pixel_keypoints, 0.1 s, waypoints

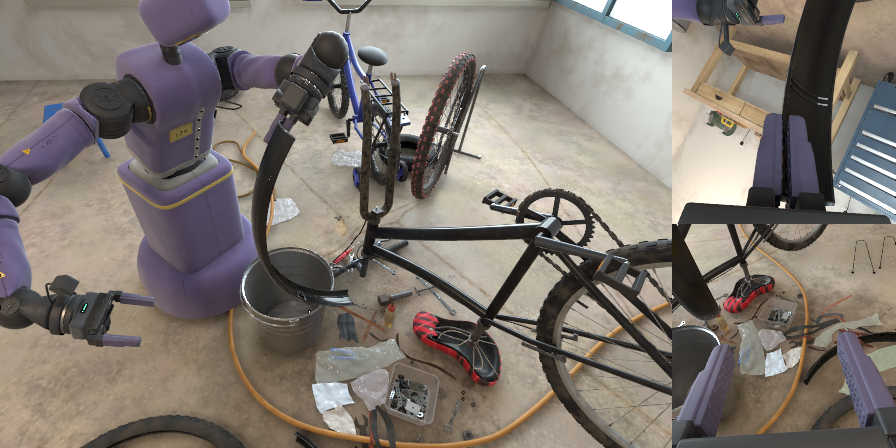R -336 165 639, 95 17 24, 7 68 -73, 68. L -107 -145 636, -54 84 -1, 84 54 0, 3. Camera 1158, 3 -73 -68

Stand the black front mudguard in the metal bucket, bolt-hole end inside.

R226629501312611501296677501 L463256490425346498416337499
